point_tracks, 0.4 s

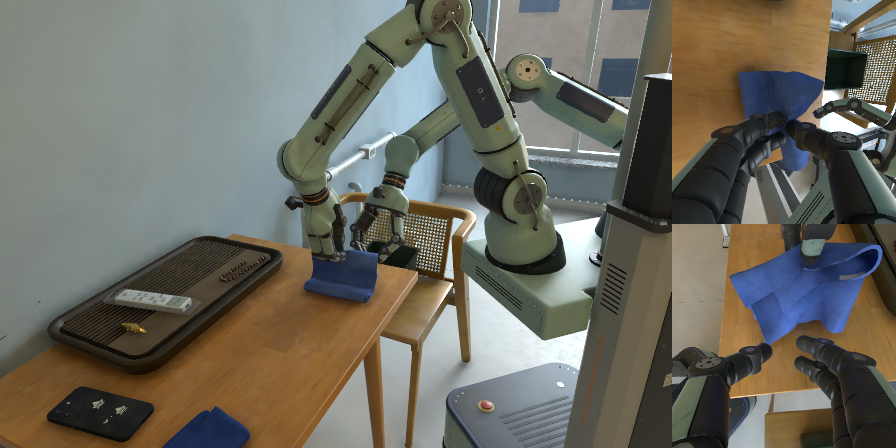R 90 73 1251, -31 94 -10, -81 -21 54, 30, tips 0 -27 176, 15 25 178, -15 25 178. L 0 60 1145, 23 67 71, 35 -74 58, 0, tips 0 13 177, 15 -8 179, -15 -7 178. Camera 1384, -4 -91 -41
0: (384.6, 207.3, 1.263)
1: (378.9, 254.1, 1.238)
2: (362.2, 249.4, 1.265)
3: (0.000, -0.027, 0.176)
4: (0.015, 0.025, 0.178)
5: (-0.015, 0.025, 0.178)
10: (322.2, 213.8, 1.060)
11: (336.5, 245.6, 1.151)
12: (333.6, 252.2, 1.139)
13: (0.000, 0.013, 0.177)
14: (0.015, -0.008, 0.179)
15: (-0.015, -0.007, 0.178)

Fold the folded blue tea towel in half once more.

0: (357.8, 202.3, 1.295)
1: (350.0, 246.8, 1.260)
2: (334.1, 242.3, 1.287)
4: (0.015, 0.026, 0.178)
5: (-0.015, 0.026, 0.178)
10: (322.0, 214.1, 1.060)
11: (336.3, 245.8, 1.151)
12: (333.4, 252.4, 1.139)
13: (0.000, 0.001, 0.173)
14: (0.015, 0.001, 0.175)
15: (-0.015, 0.000, 0.175)
